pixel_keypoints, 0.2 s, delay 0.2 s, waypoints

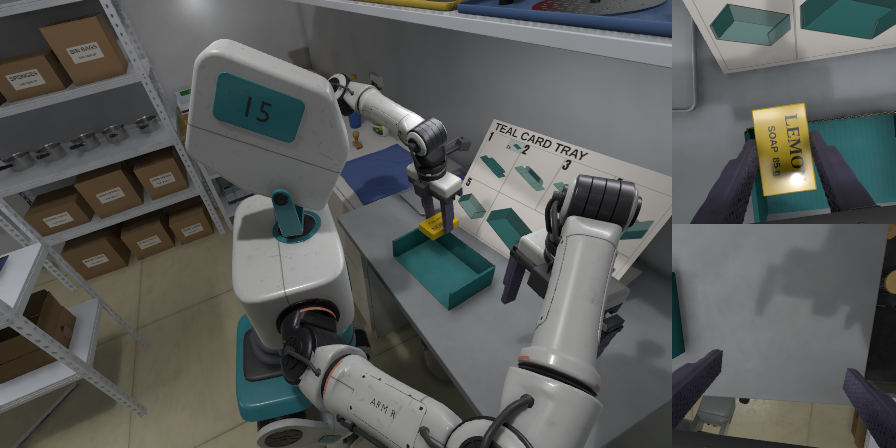R 335 172 541, 15 75 65, 32 58 -75, 128. L 265 -7 844, 31 65 69, 50 50 -70, 53. Base. Camera 1538, -15 -75 -64

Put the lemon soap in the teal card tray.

R722584501669603501740713501 L609483395624547405603524405 B500500500
